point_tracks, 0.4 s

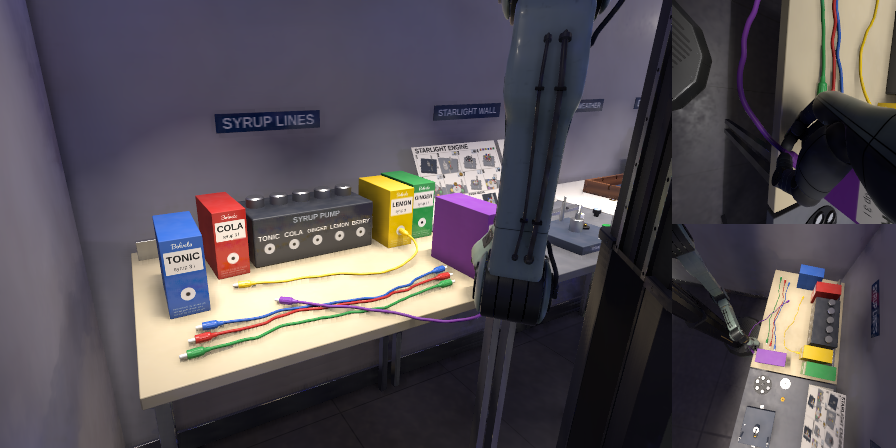R 423 144 1031, 58 67 46, -80 37 47, 0, tips 22 44 128, 25 66 130, 8 54 76, -14 51 67. Base. Camera 1364, -1 -94 -33
0: (485.9, 250.0, 0.975)
1: (509.8, 279.9, 1.026)
2: (501.8, 282.3, 1.035)
3: (0.022, 0.044, 0.128)
4: (0.025, 0.066, 0.130)
5: (0.008, 0.054, 0.076)
6: (-0.014, 0.051, 0.067)
base: (0.000, 0.000, 0.000)

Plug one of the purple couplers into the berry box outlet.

0: (492.4, 252.0, 0.980)
1: (515.8, 274.3, 1.043)
2: (508.7, 278.5, 1.049)
3: (0.023, 0.053, 0.124)
4: (0.026, 0.058, 0.126)
5: (0.008, 0.055, 0.075)
6: (-0.014, 0.052, 0.067)
